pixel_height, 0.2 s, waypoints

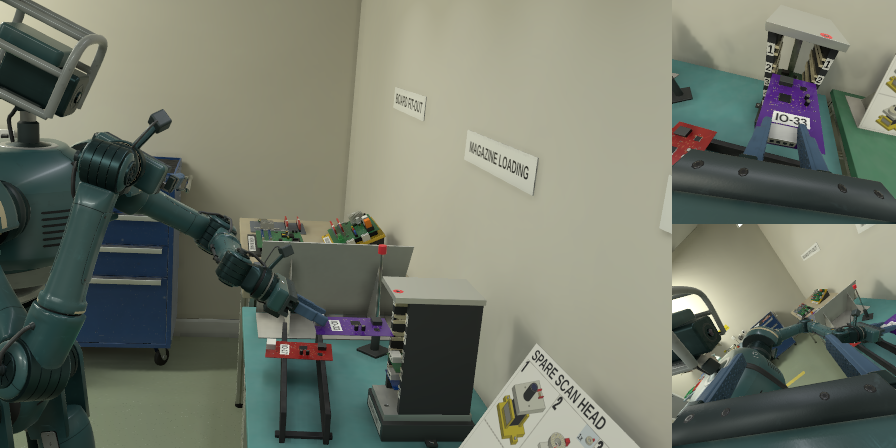R -294 211 1218, 1 12 99, 91 42 -6, 110. L 9 560 1502, 88 47 11, 13 0 -99, 35. Base. Camera 798, 2 23 97, 100 -8 0

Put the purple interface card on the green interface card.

R145160588 L325316238500500500487 B500500500
